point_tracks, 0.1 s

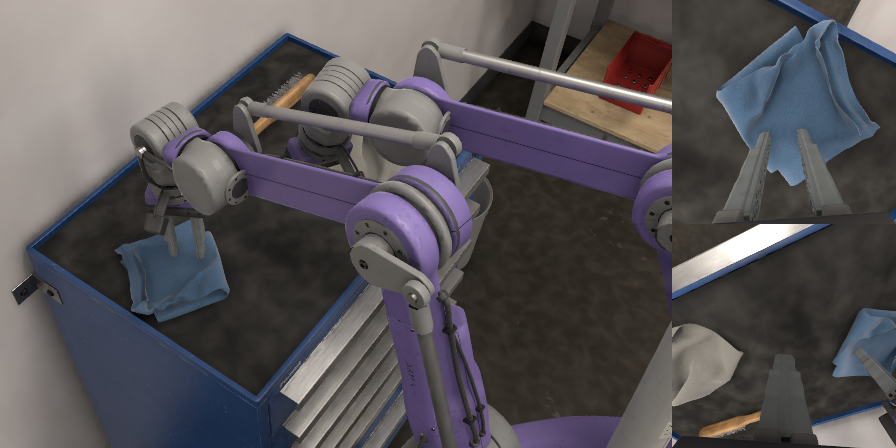R -48 -41 1195, -21 49 85, -88 29 -38, 0. L -227 38 1239, -3 64 77, -100 -8 3, 30. Camera 1974, 2 -64 -77
0: (318.0, 148.7, 1.094)
1: (308.6, 193.1, 1.199)
2: (296.5, 196.9, 1.191)
10: (176.3, 195.3, 1.147)
11: (169.8, 246.5, 1.240)
12: (202.3, 249.1, 1.238)

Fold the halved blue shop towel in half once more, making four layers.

0: (318.0, 148.7, 1.094)
1: (308.6, 193.2, 1.199)
2: (296.5, 197.0, 1.192)
10: (164.4, 192.7, 1.144)
11: (158.7, 244.0, 1.237)
12: (191.3, 246.7, 1.236)
